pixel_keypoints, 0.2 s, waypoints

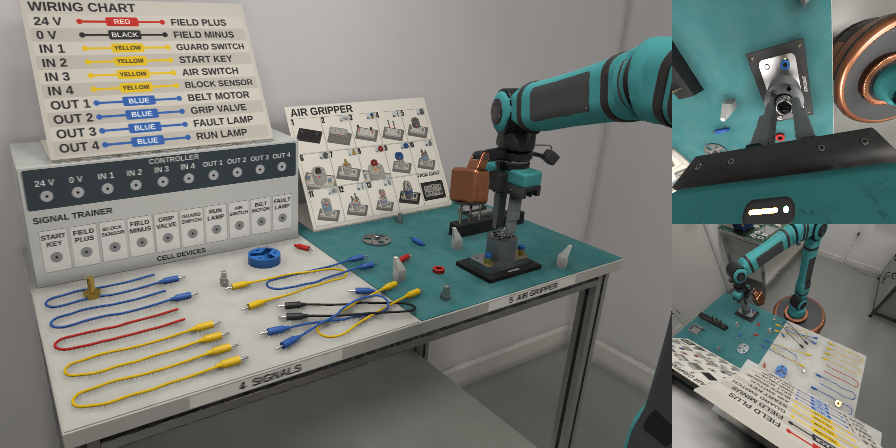R 333 2 1135, -2 93 36, 50 32 -80, 22. Base. Camera 485, 2 -94 -35

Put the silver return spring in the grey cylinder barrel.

R673419503659503499671510507
